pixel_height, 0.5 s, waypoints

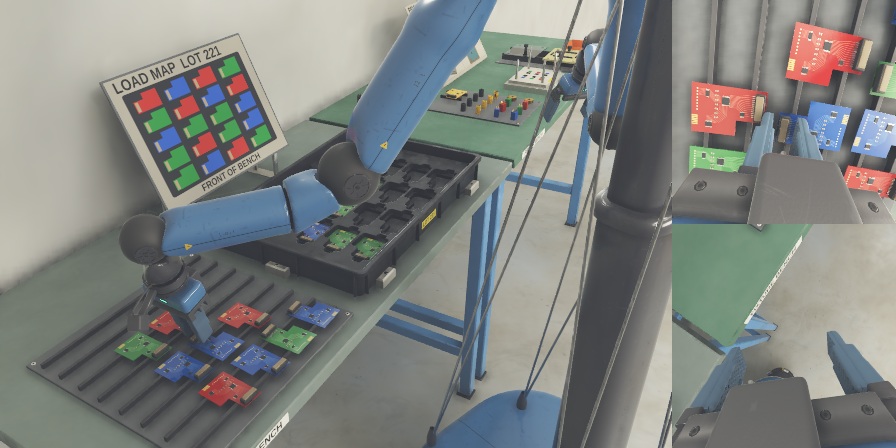R 573 615 1548, -8 90 43, 98 0 20, 94. L -271 698 835, 15 97 21, 84 -1 -55, 25. Base. Camera 729, -2 51 86, 100 4 0

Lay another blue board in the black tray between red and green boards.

R566112114 L195329031500500501475 B500500500
